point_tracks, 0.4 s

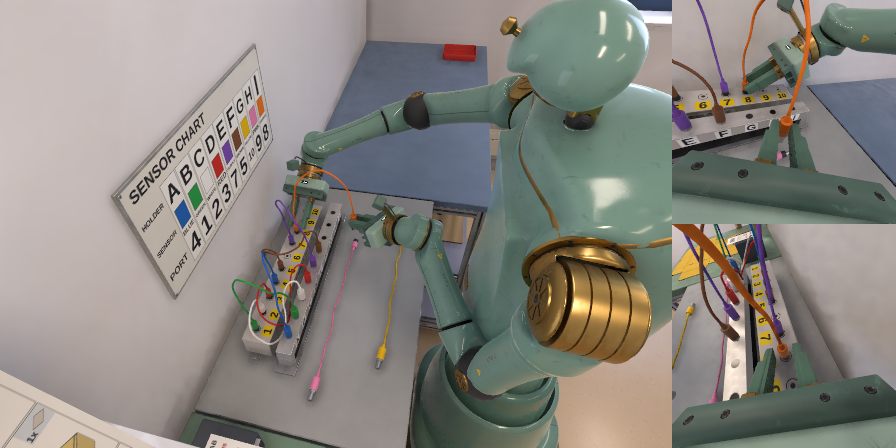R -102 -3 1058, -23 97 -10, -95 -20 26, 24. L 51 -8 1005, -63 -14 76, 70 -54 47, 14. Base. Camera 836, -5 -69 -72
0: (307.4, 178.6, 1.071)
1: (304.4, 223.6, 1.053)
2: (288.9, 220.2, 1.064)
10: (390.5, 227.1, 0.913)
11: (359.9, 216.4, 1.013)
12: (350.7, 223.7, 0.997)
base: (0.000, 0.000, 0.000)

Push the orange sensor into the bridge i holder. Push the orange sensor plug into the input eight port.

0: (308.2, 173.2, 1.066)
1: (305.2, 218.3, 1.049)
2: (289.7, 215.0, 1.061)
10: (390.5, 227.2, 0.913)
11: (358.0, 217.9, 1.010)
12: (352.7, 222.2, 1.000)
